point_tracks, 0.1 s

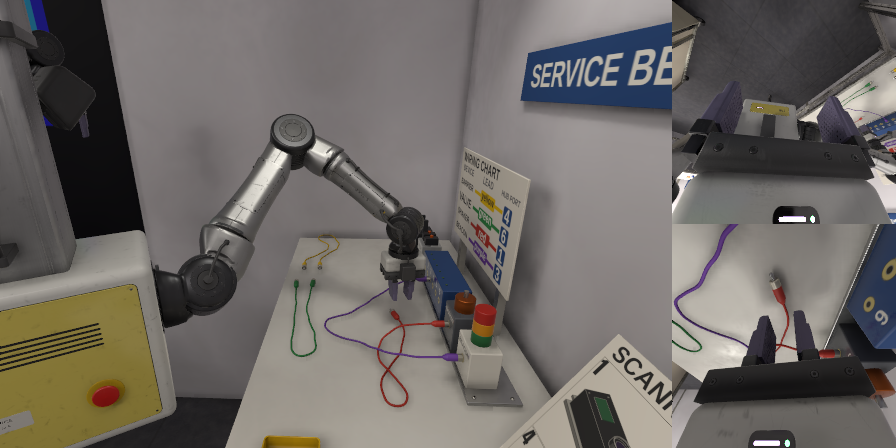R 157 166 891, 0 94 35, 99 -5 13, 25. L -638 -209 840, 0 94 34, 88 -16 45, 94. Base. Camera 1401, 0 -94 -34
0: (402.8, 246.0, 0.849)
1: (390.3, 291.8, 0.888)
2: (408.4, 290.5, 0.894)
10: (42.7, 75.4, 0.799)
11: (86.3, 130.6, 0.866)
12: (25.6, 133.1, 0.814)
base: (0.000, 0.000, 0.000)

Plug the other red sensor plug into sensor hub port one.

0: (399.8, 248.3, 0.860)
1: (388.3, 294.3, 0.895)
2: (405.3, 291.7, 0.906)
10: (42.8, 75.3, 0.799)
11: (86.4, 130.5, 0.865)
12: (25.7, 133.0, 0.814)
